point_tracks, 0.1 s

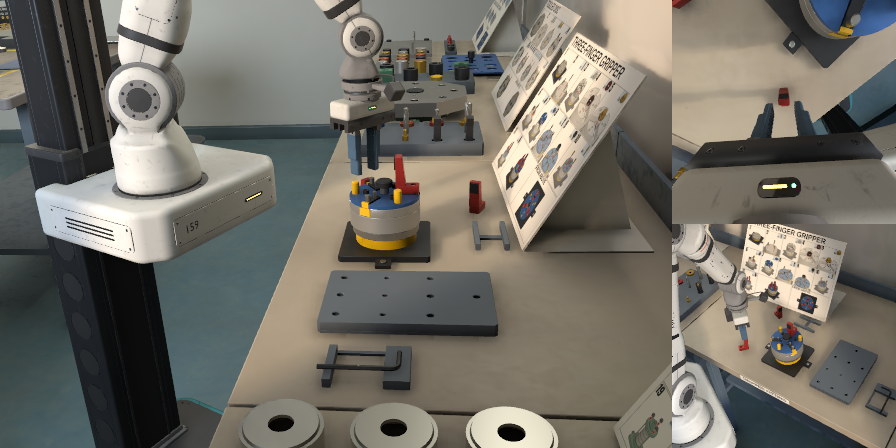R 51 -104 1230, 5 92 39, -76 28 -58, 29. Base. Camera 468, -5 -92 -39
0: (361.5, 96.8, 1.184)
1: (373.8, 160.9, 1.245)
2: (353.3, 167.4, 1.216)
base: (0.000, 0.000, 0.000)

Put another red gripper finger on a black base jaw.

0: (361.6, 98.8, 1.185)
1: (374.0, 162.8, 1.246)
2: (353.4, 169.3, 1.217)
